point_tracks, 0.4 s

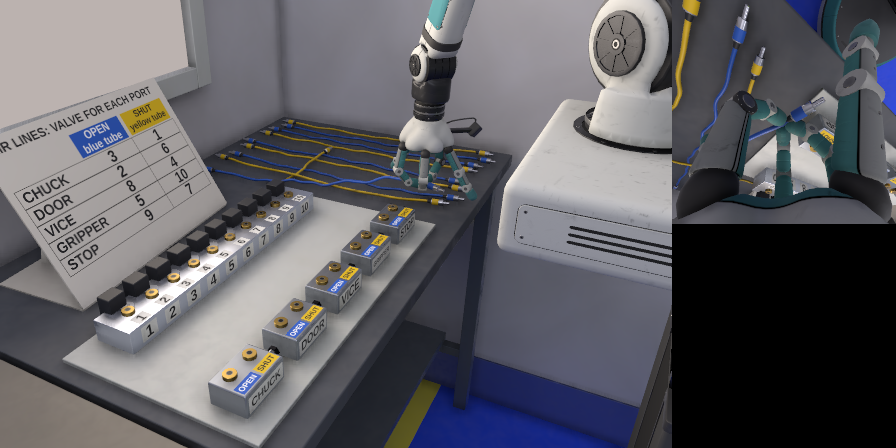R 177 -78 1230, -1 87 49, -71 34 -62, 3, tips 0 -9 133, 99 -32 141, 6 7 133, -7 8 133, -102 -33 139. Base. Camera 1442, -1 -88 -47
0: (426.3, 129.8, 1.171)
1: (425.0, 183.4, 1.237)
2: (417.9, 186.9, 1.223)
3: (0.000, -0.009, 0.133)
4: (0.099, -0.032, 0.141)
5: (0.006, 0.007, 0.133)
6: (-0.007, 0.008, 0.133)
7: (-0.102, -0.033, 0.139)
base: (0.000, 0.000, 0.000)

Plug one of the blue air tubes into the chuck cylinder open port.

0: (427.3, 129.2, 1.154)
1: (425.5, 182.4, 1.224)
2: (416.4, 183.6, 1.220)
3: (0.000, -0.002, 0.128)
4: (0.101, -0.033, 0.139)
5: (0.001, 0.001, 0.127)
6: (-0.001, 0.002, 0.127)
7: (-0.100, -0.032, 0.140)
